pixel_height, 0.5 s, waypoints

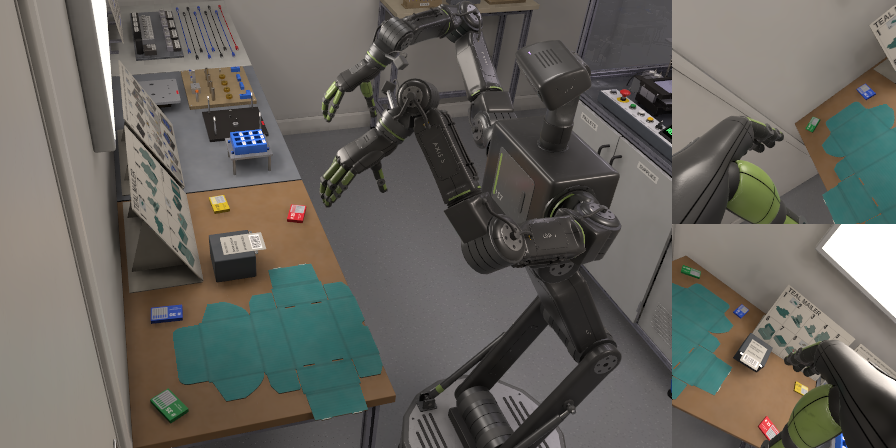R 70 840 1581, 0 100 -2, -97 -1 -25, 96, tips 15 -12 123, 21 106 124, 4 106 125, -13 107 122, -28 104 102. L 66 772 1144, 0 100 0, 96 0 28, 96, tips 15 12 123, 21 -106 124, 4 -106 125, -13 -107 122, -28 -104 102. Base. Camera 1278, 2 60 80, 100 -4 0

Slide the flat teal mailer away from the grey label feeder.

R333113397491517502500 L353190506500500500500 B500500500
